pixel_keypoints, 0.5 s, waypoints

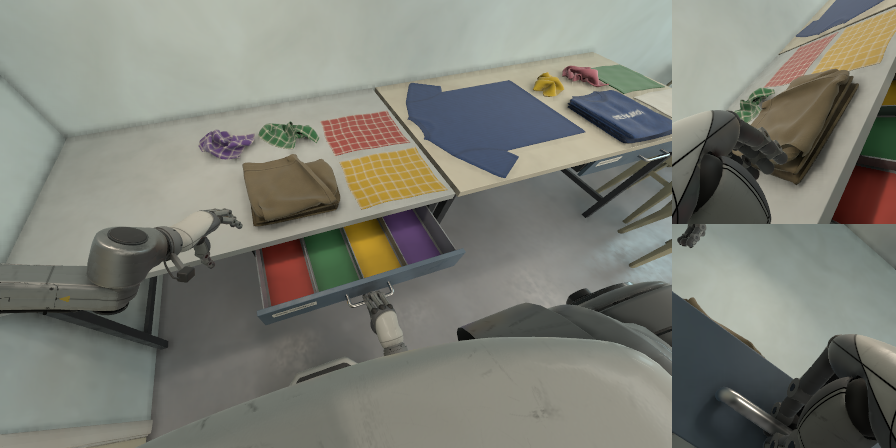R 98 225 765, -25 -42 87, -13 -88 -46, 0, tips 16 38 134, 24 51 135, 6 49 133, -11 53 131. L -277 49 623, 6 44 90, -32 86 -40, 97, tips 9 5 133, 25 -107 135, 6 -107 135, -12 -108 131. Base. Head -17 54. Camera 1469, 0 -58 -82

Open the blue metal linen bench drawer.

R549663483532619486532612486t503529488i497485493m499497497r500497498 L362496499376558502398500497t500500500i500500500r500500500 B500500500
